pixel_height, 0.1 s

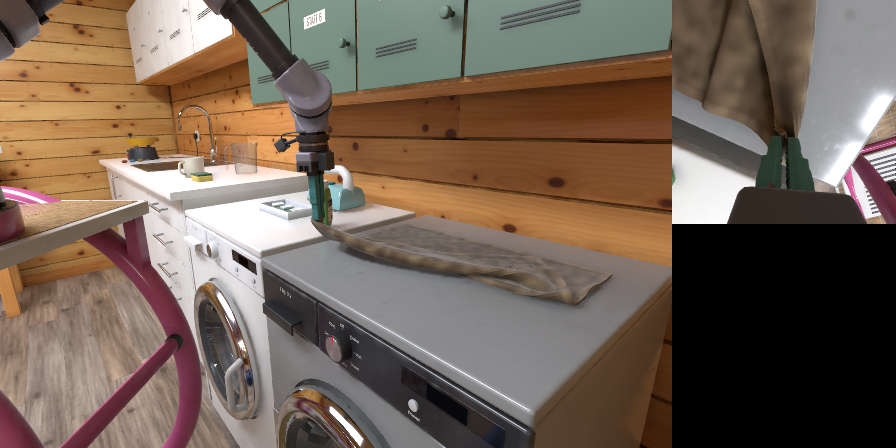R -45 193 804, 3 100 1, -53 2 -85, 4. Camera 284, -1 26 97, 100 3 0

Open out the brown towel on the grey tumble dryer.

R312226063496515506501
